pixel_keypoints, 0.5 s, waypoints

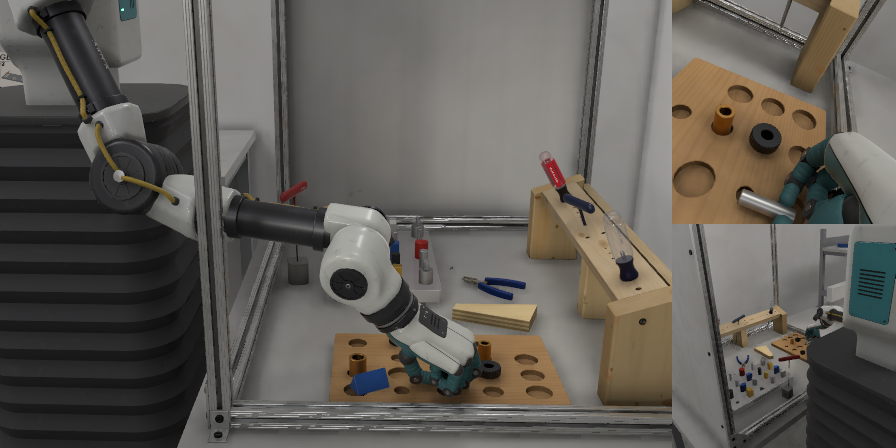R 137 211 1005, 5 85 53, 98 5 -18, 1, tips 18 34 106, 19 56 108, 7 44 67, -10 40 59, -21 40 54. Base. Camera 1315, -1 -95 -32

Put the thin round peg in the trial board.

R607614494599724494611725495t500503498i500497498m500501497r500503498l500501499 B500500499
